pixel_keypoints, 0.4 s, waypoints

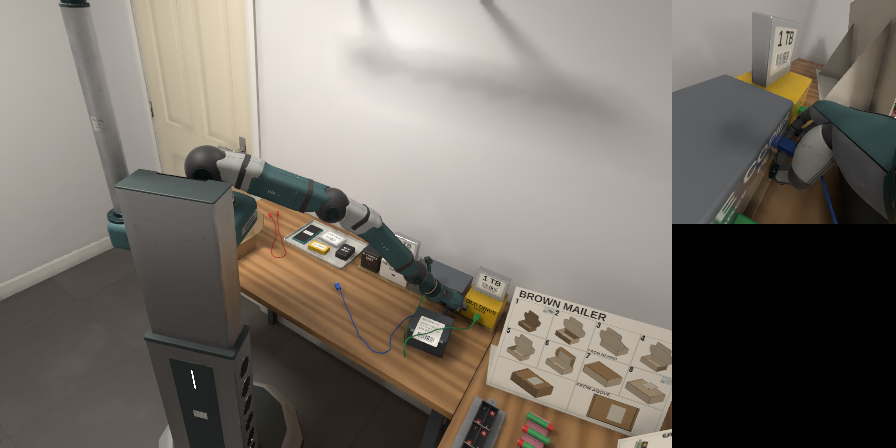R 393 282 1411, 21 52 83, 86 31 -41, 10, tips 16 29 106, 18 63 106, 6 46 62. Base. Camera 1005, 6 -84 -54

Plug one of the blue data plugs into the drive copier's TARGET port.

R614602499607619501618626498t500500500i500501500m500500500 B500500500
